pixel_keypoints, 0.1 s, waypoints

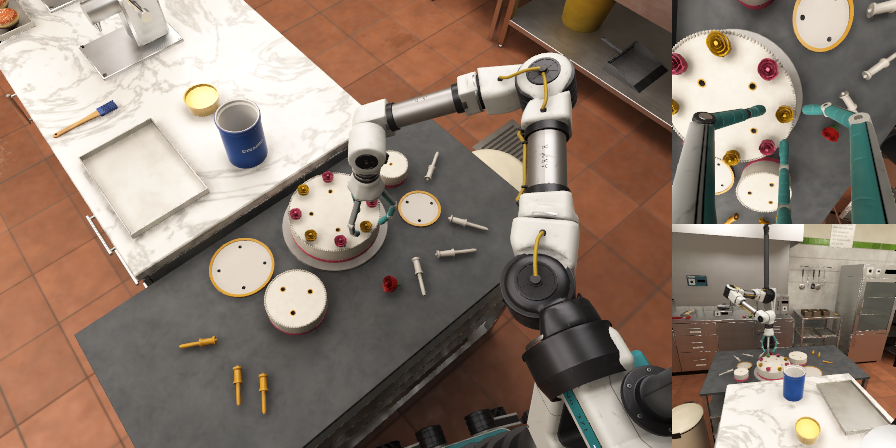R 75 -9 1323, 3 51 86, 47 75 -47, 65, tips 0 -38 200, 34 19 199, -33 20 200. Base. Camera 1258, -3 -51 -86

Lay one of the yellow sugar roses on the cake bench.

R529458508521480506536513509t500506500i495497500m505497500 B500500500
